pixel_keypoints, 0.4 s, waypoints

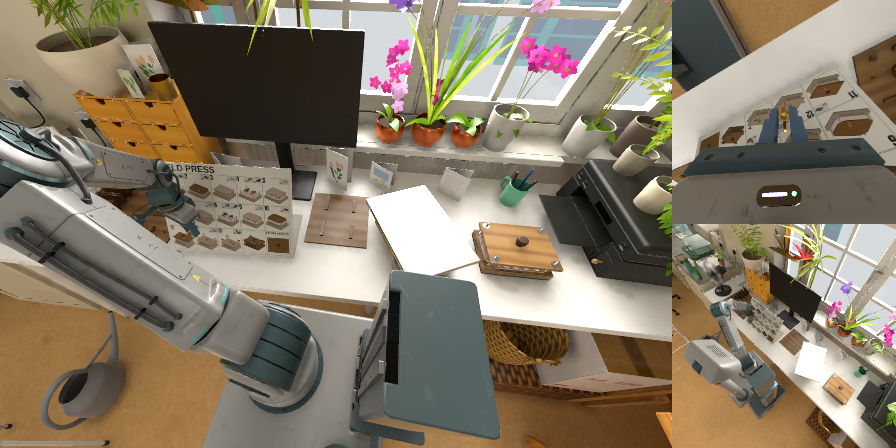R -433 21 786, 0 60 80, -88 -38 28, 15. Base. Head -80 53. Camera 774, 0 -61 -80

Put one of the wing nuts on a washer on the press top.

R395472480411513485404510479 B500500500
